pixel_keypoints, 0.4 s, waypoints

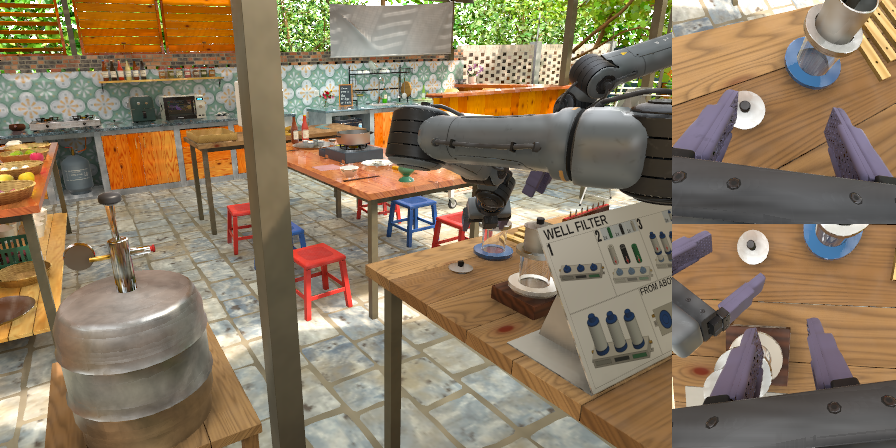R 492 -87 1160, -20 81 55, 76 -22 61, 42. L 384 0 1223, 16 38 91, 99 -6 -14, 80. Base. Camera 1354, -3 -95 -32

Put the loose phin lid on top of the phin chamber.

R688424547662489544673480545 L643486449654533444613538429 B500500500
